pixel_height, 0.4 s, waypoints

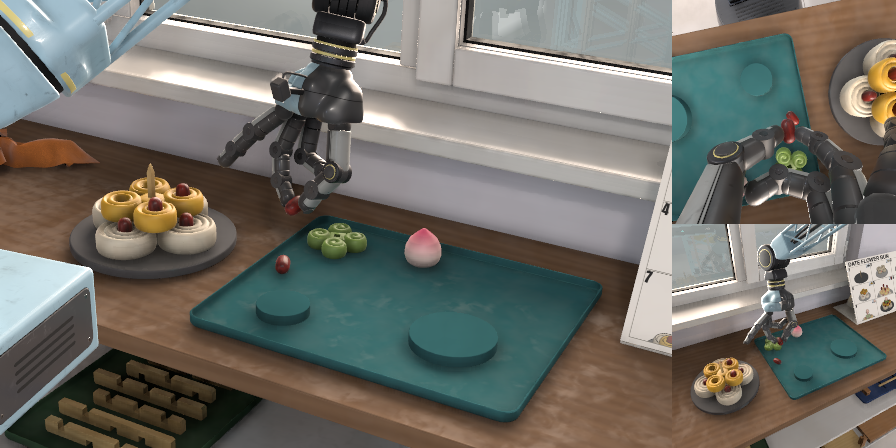R -31 593 1366, -20 96 -21, -73 0 69, 13, tips 0 -12 175, 30 125 156, 0 24 180, -30 -25 119. Camera 716, 1 42 91, 100 -2 0

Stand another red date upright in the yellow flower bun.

R253160166525534469487t500507497i500500500m500491498r500500500
